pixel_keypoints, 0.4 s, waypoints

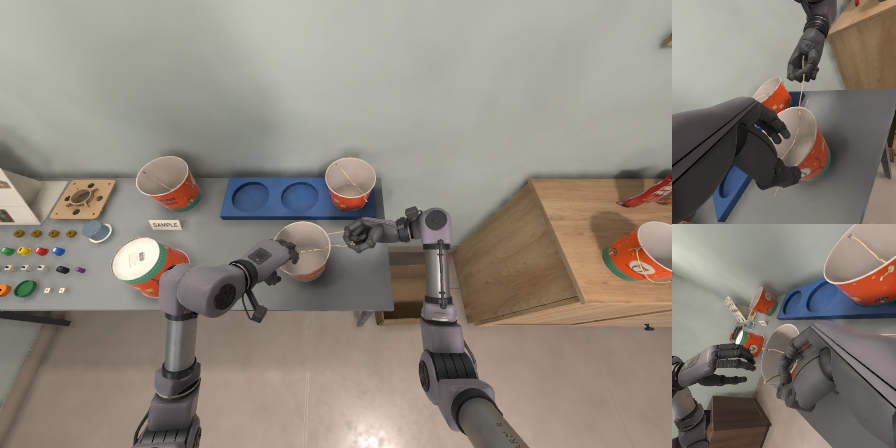R 28 58 652, -78 60 -17, -52 -49 70, 0, tips 14 41 108, 21 49 109, 5 45 65, -12 42 57, -28 40 52. L -128 112 635, 7 37 93, -55 79 -27, 44, tips 15 -17 124, 23 -75 126, 5 -76 125, -13 -76 122, -34 -76 109. Base. Head 0 62. Camera 1596, 0 -47 -88

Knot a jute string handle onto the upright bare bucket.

Rt501504498i500496498m500500500r500499501l500500500 L436551540445581536457554531t500496500i500504499m500503500r500503500l501502500 B500500500
